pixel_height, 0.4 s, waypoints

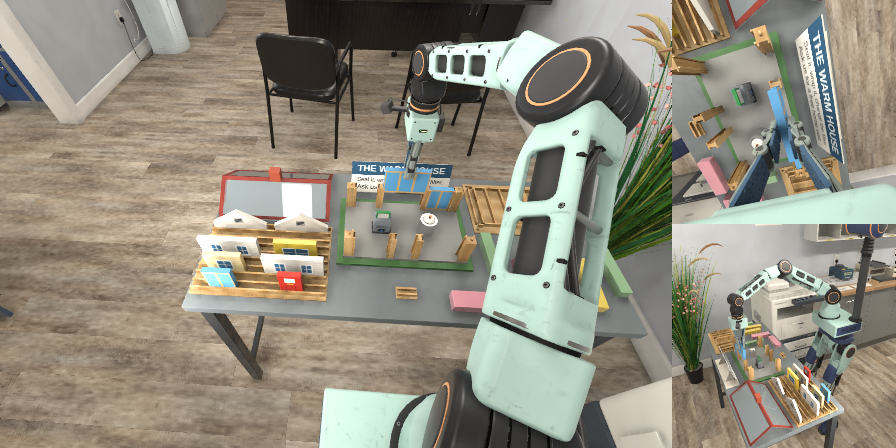R 194 573 645, 0 100 -1, 6 1 100, 13. Base. Camera 729, 0 78 63, 100 0 0

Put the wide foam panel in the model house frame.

R406177128500500500495 B500500500
